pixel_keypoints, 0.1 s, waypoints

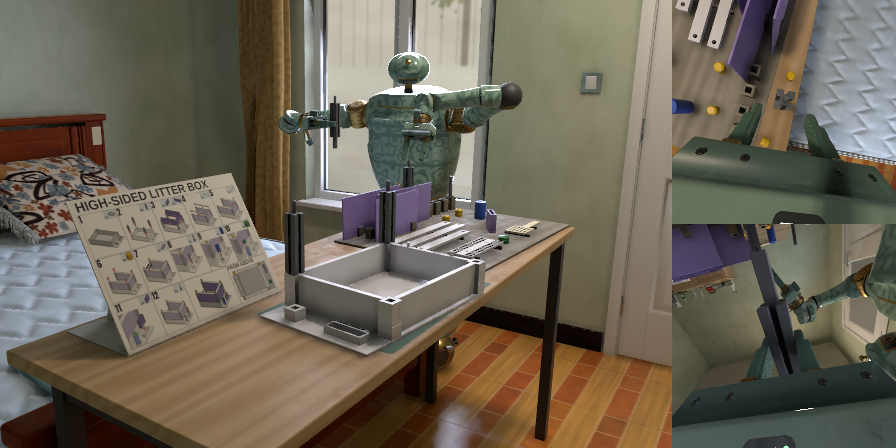R -2 -388 2369, 84 14 -53, 54 -20 82, 29. L 274 -241 2193, -26 95 -17, -82 -13 55, 59. Base. Camera 1265, 0 -97 -23

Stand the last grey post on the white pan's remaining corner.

R473347500497349505500348495 L581369495563415495583417495 B500500500
